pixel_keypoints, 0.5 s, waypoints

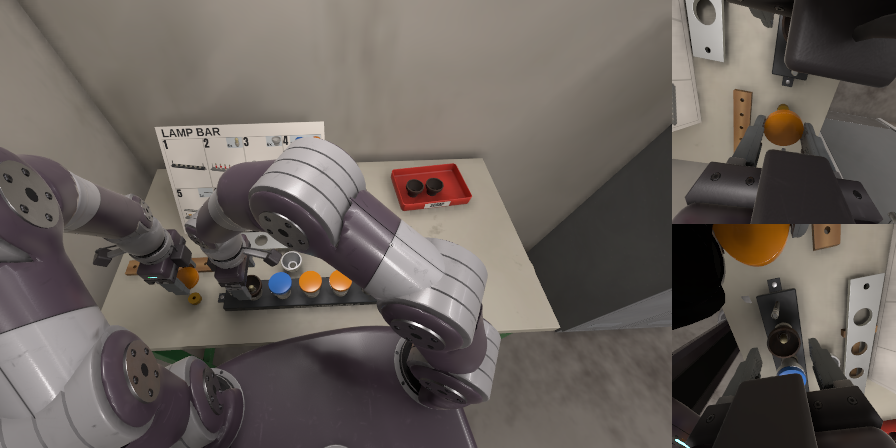R -205 126 673, -1 55 83, -5 -83 55, 68. L -333 117 649, 0 56 83, 5 83 -56, 52. Base. Camera 739, 0 -56 -83

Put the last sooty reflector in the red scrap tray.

R400556552412617547416565543 L321538501346598505352559497 B500500500
